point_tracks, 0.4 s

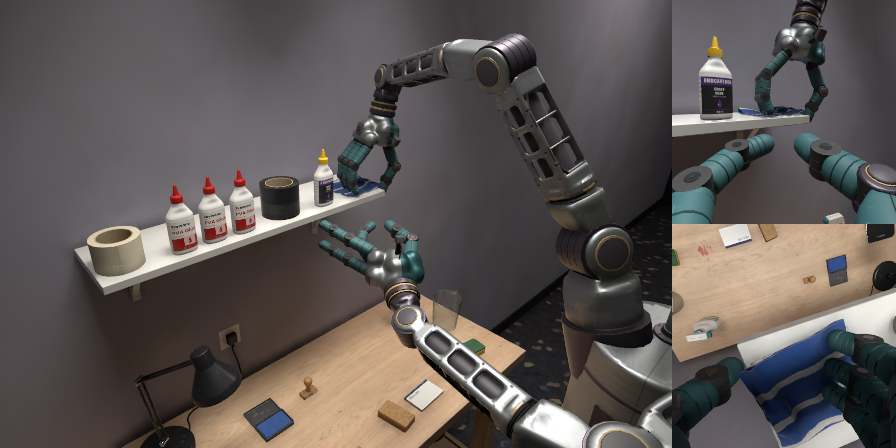R 105 -133 1514, -18 93 32, -88 0 -48, 99, tips 0 -65 232, 37 63 235, 0 62 235, -37 62 235. L 128 12 1282, -13 -64 76, 99 -6 12, 23, tips 0 27 232, 37 -164 207, 0 -24 234, -37 -164 207. Camera 2103, -1 -91 -42
0: (373.5, 148.7, 1.475)
1: (380.7, 184.4, 1.542)
2: (350.9, 182.8, 1.485)
3: (0.000, -0.065, 0.232)
4: (0.037, 0.063, 0.235)
5: (0.000, 0.062, 0.235)
6: (-0.037, 0.062, 0.235)
10: (389.0, 256.3, 1.191)
11: (387.2, 226.8, 1.285)
12: (372.4, 227.7, 1.280)
13: (0.000, 0.027, 0.232)
14: (0.037, -0.164, 0.207)
15: (0.000, -0.024, 0.234)
16: (-0.037, -0.164, 0.207)

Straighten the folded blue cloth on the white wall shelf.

0: (368.7, 146.7, 1.464)
1: (380.8, 180.3, 1.535)
2: (350.3, 183.4, 1.485)
4: (0.037, 0.060, 0.235)
5: (0.000, 0.061, 0.235)
10: (388.9, 256.3, 1.191)
11: (387.2, 226.8, 1.285)
12: (372.3, 227.7, 1.280)
15: (0.000, -0.025, 0.234)
16: (-0.037, -0.165, 0.207)
